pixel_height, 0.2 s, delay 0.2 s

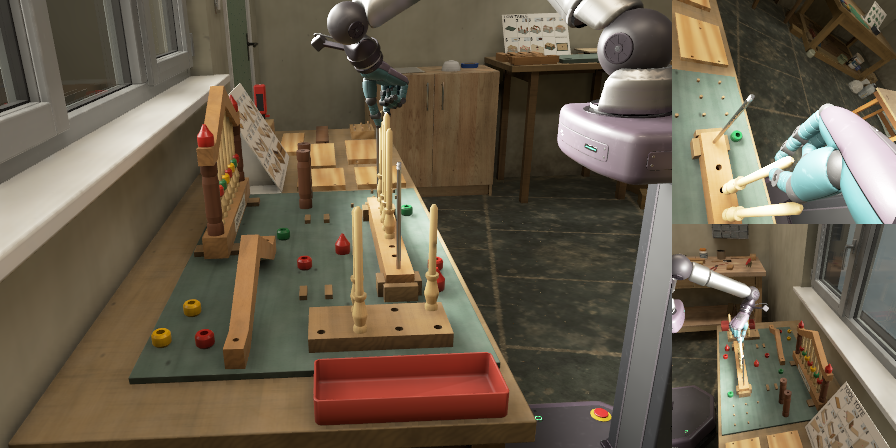R 90 238 1252, 4 100 4, 65 -5 76, 1, tips 15 35 124, 16 57 125, 7 45 63, -11 43 56, -22 42 51. Base. Camera 510, -1 35 94, 100 3 0

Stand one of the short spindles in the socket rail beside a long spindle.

R382128251500500500499t502513496i503488496m500499501r500499500l501500501
